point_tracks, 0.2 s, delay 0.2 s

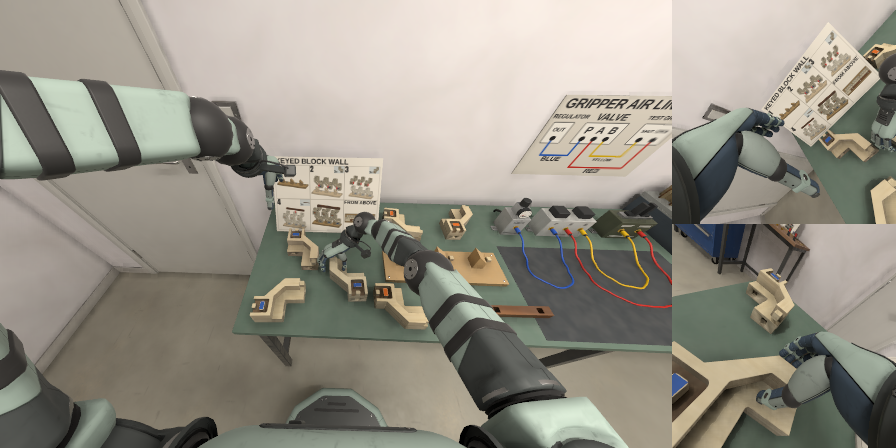R -8 152 773, 0 84 55, -100 1 -1, 55, tips 13 6 105, 18 73 105, 3 73 105, -10 74 102. L -144 -78 529, 0 67 75, -2 75 -67, 81, tips 13 10 103, 18 -89 104, 3 -89 105, -11 -90 102. Base. Camera 728, 0 -66 -75
0: (332.3, 239.5, 0.707)
1: (343.4, 267.0, 0.773)
2: (321.8, 267.3, 0.772)
3: (0.013, 0.006, 0.105)
4: (0.018, 0.073, 0.105)
5: (0.003, 0.073, 0.105)
6: (-0.010, 0.074, 0.102)
10: (261.4, 142.5, 0.439)
11: (269.2, 204.7, 0.495)
12: (278.0, 177.0, 0.562)
13: (0.013, 0.010, 0.103)
14: (0.018, -0.089, 0.104)
15: (0.003, -0.089, 0.105)
16: (-0.011, -0.090, 0.102)
base: (0.000, 0.000, 0.000)

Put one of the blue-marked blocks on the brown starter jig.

0: (332.3, 239.4, 0.707)
1: (341.5, 267.0, 0.773)
2: (323.8, 267.2, 0.772)
3: (0.013, 0.012, 0.105)
4: (0.018, 0.064, 0.105)
5: (0.003, 0.065, 0.105)
6: (-0.010, 0.065, 0.102)
10: (261.5, 142.4, 0.439)
11: (269.2, 204.7, 0.495)
12: (278.0, 177.0, 0.562)
